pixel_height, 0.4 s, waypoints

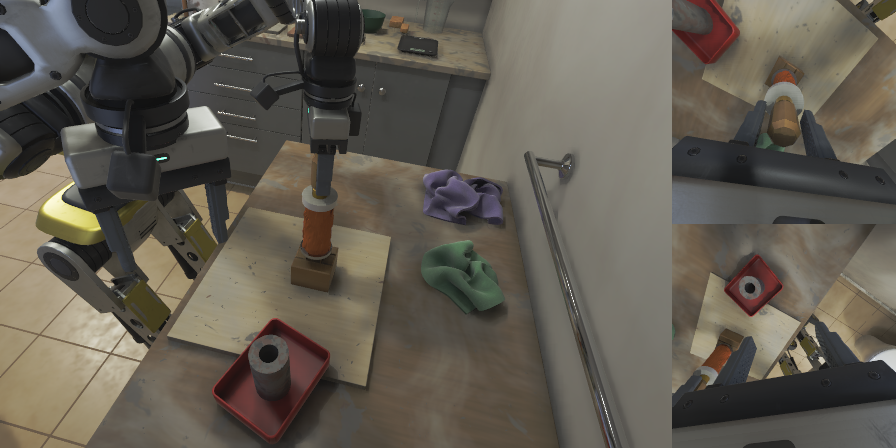R -133 275 274, 0 100 0, -86 0 -51, 76. L 7 338 493, 0 100 0, -10 0 100, 45. Base. Camera 572, 6 66 75, 100 -8 0

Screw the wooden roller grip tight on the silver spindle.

R174240297500500500500 L321176234500561500477 B500500500
